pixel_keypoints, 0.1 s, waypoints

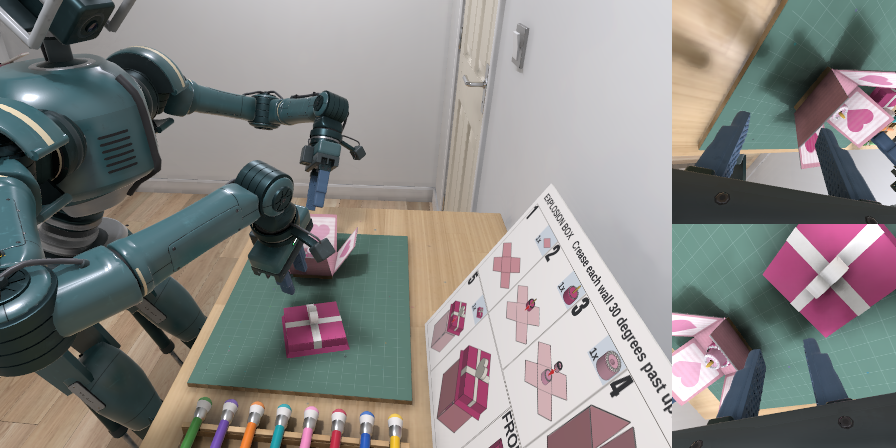R -69 85 788, 12 63 77, -39 74 -54, 36. L -44 -44 1008, -16 98 -11, 27 -6 -96, 61. Base. Camera 541, -2 -87 -49

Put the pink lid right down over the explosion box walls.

R445505497470560491451598491 L490386508491461487470470514 B500500500
